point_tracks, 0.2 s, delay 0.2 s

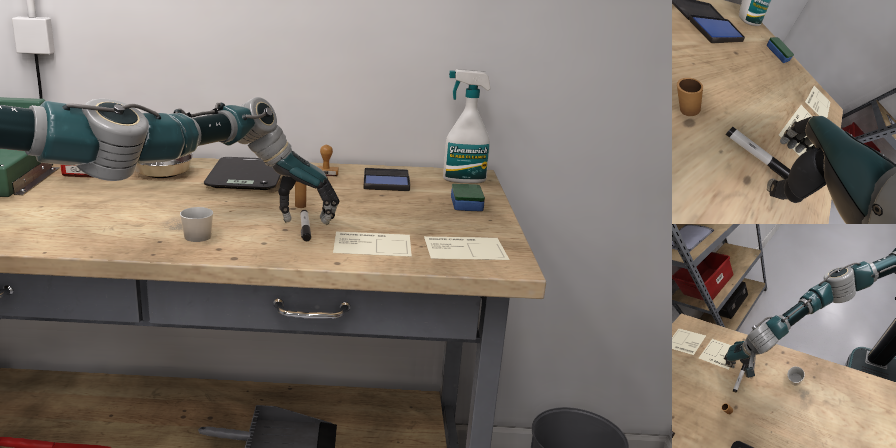R -60 -17 1446, -3 93 37, 99 -3 15, 57, tips 14 11 124, 21 83 126, 4 83 125, -12 83 122, -27 86 109. Camera 567, 3 -93 -37
0: (305.6, 155.8, 1.402)
1: (285.4, 214.7, 1.440)
2: (324.0, 213.6, 1.452)
3: (0.014, 0.011, 0.124)
4: (0.021, 0.083, 0.126)
5: (0.004, 0.083, 0.125)
6: (-0.012, 0.083, 0.122)
7: (-0.027, 0.086, 0.109)

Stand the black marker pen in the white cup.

0: (304.4, 155.4, 1.399)
1: (284.2, 214.4, 1.438)
2: (322.9, 213.4, 1.450)
3: (0.015, 0.011, 0.124)
7: (-0.027, 0.085, 0.110)
